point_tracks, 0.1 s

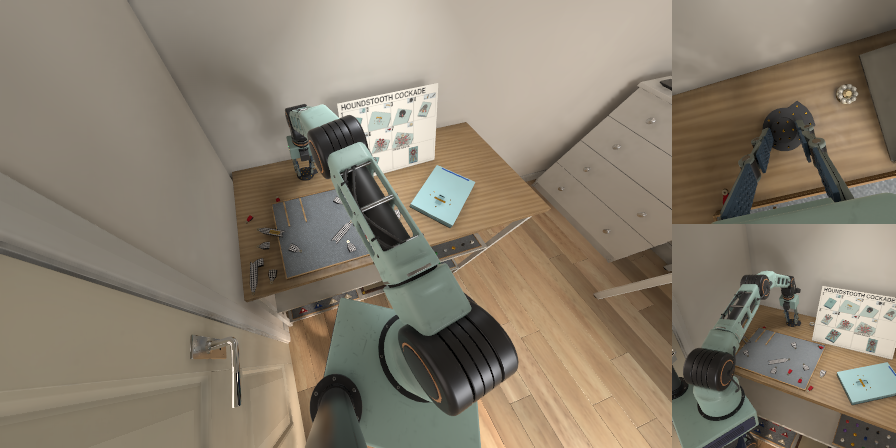R -132 -230 948, -6 34 94, 96 -25 15, 41. Base. Camera 730, 0 -52 -86
0: (301.6, 150.3, 0.835)
1: (296.8, 170.1, 0.943)
2: (310.9, 167.0, 0.952)
base: (0.000, 0.000, 0.000)

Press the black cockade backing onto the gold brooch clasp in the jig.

0: (301.0, 146.9, 0.821)
1: (297.3, 167.1, 0.930)
2: (309.4, 164.5, 0.938)
